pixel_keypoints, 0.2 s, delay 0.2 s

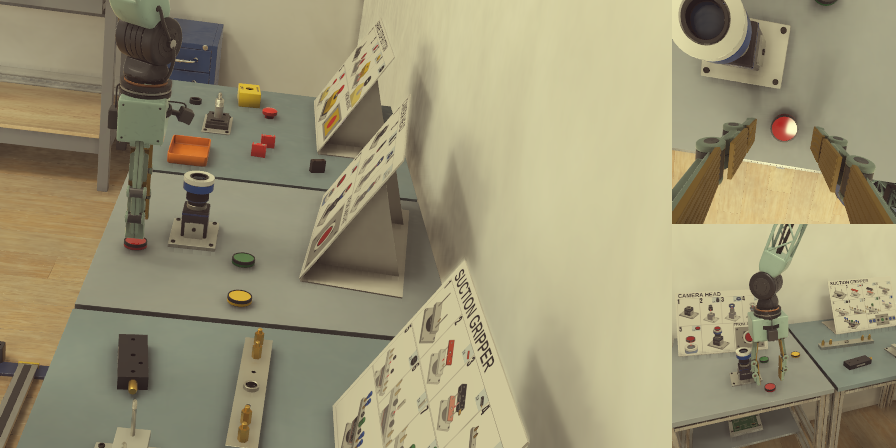R -366 -15 1888, -14 91 40, 7 41 -91, 76. Camera 856, 14 -91 -40

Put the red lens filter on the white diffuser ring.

R305421507304495506298527507
